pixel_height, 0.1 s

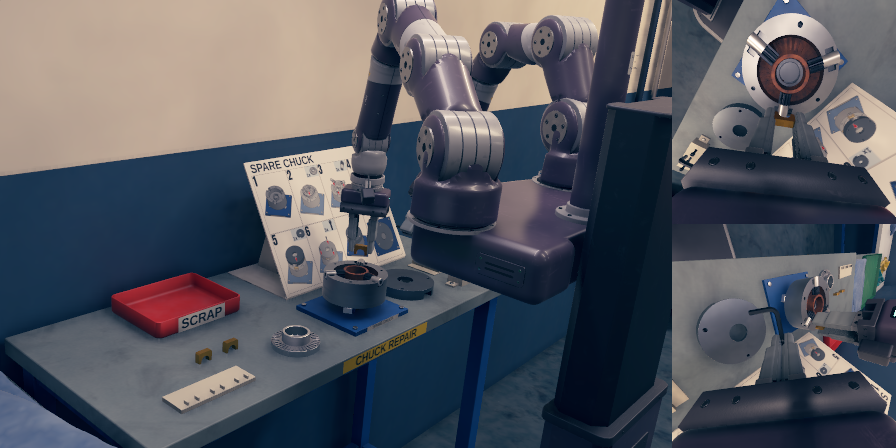R 194 473 1482, -47 71 -53, -47 -71 -53, 5. L 88 490 1402, 0 100 0, -98 0 21, 27. Base. Camera 616, 2 30 95, 100 -7 0

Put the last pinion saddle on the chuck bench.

R408228144500500500495 L359244127500499500494
